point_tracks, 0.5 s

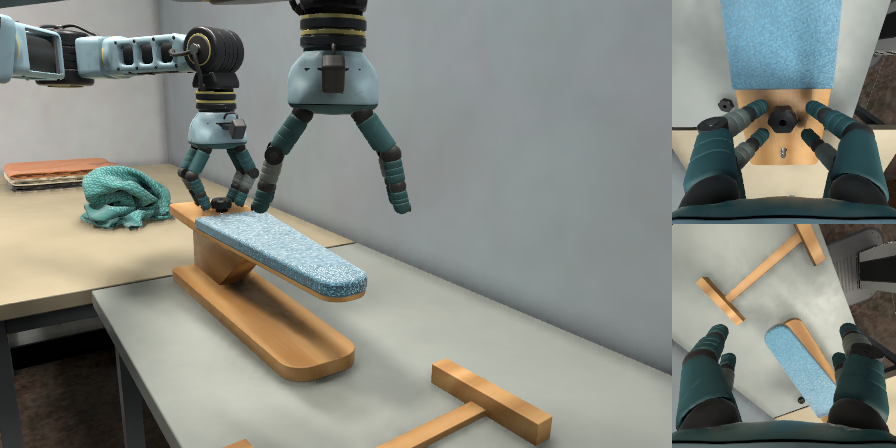R -4 -28 524, -1 97 25, -100 -1 -2, 112, tips 18 -66 131, 19 66 131, -19 66 131, -19 -66 131. L -183 -43 856, -1 97 25, -84 12 -52, 38, tips 18 30 131, 19 -24 131, -19 -25 131, -19 28 131. Base. Camera 1115, 1 -97 -25
0: (331.9, 65.6, 0.494)
1: (398.2, 195.1, 0.526)
2: (262.4, 193.9, 0.523)
3: (0.018, -0.066, 0.131)
4: (0.019, 0.066, 0.131)
5: (-0.019, 0.066, 0.131)
6: (-0.019, -0.066, 0.131)
10: (216.2, 119.0, 0.826)
11: (201.6, 198.0, 0.840)
12: (236.7, 194.3, 0.871)
13: (0.018, 0.030, 0.131)
14: (0.019, -0.024, 0.131)
15: (-0.019, -0.025, 0.131)
16: (-0.019, 0.028, 0.131)
base: (0.000, 0.000, 0.000)

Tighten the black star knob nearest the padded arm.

0: (332.3, 65.8, 0.494)
1: (398.5, 195.2, 0.526)
2: (262.7, 193.9, 0.523)
4: (0.019, 0.067, 0.131)
6: (-0.019, -0.067, 0.131)
10: (215.9, 116.8, 0.825)
11: (215.5, 197.4, 0.830)
12: (222.7, 190.7, 0.881)
13: (0.018, 0.024, 0.132)
15: (-0.019, -0.024, 0.131)
16: (-0.019, 0.024, 0.131)
